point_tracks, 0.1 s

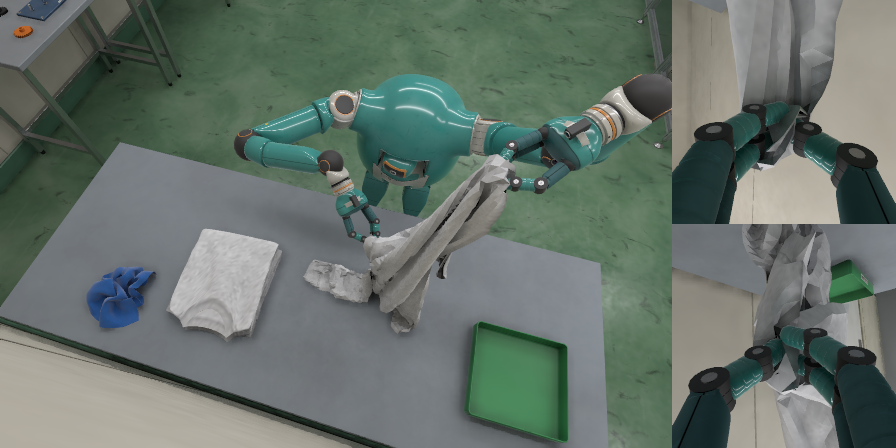R 93 43 1039, 46 88 13, 84 -48 26, 0, tips 0 -7 146, 12 5 147, -12 6 147. L 264 -69 594, -86 50 12, 41 80 -43, 0, tips 0 5 146, 12 -4 147, -12 -5 147. Base. Camera 1218, 1 -47 -88
0: (348.8, 200.1, 1.024)
1: (365.6, 240.3, 1.036)
2: (371.5, 236.8, 1.042)
3: (0.000, -0.007, 0.146)
4: (0.012, 0.005, 0.147)
5: (-0.012, 0.006, 0.147)
10: (572.5, 138.8, 0.580)
11: (505.5, 183.9, 0.590)
12: (497.9, 174.4, 0.599)
13: (0.000, 0.005, 0.146)
14: (0.012, -0.004, 0.147)
15: (-0.012, -0.005, 0.147)
base: (0.000, 0.000, 0.000)

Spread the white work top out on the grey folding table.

0: (336.3, 192.5, 0.998)
1: (354.6, 233.4, 1.011)
2: (360.6, 229.7, 1.017)
3: (0.000, 0.023, 0.128)
4: (0.012, -0.016, 0.135)
5: (-0.012, -0.017, 0.134)
10: (581.9, 144.2, 0.585)
11: (515.3, 188.7, 0.596)
12: (507.6, 179.2, 0.604)
13: (0.000, -0.023, 0.128)
14: (0.012, 0.018, 0.135)
15: (-0.012, 0.016, 0.135)
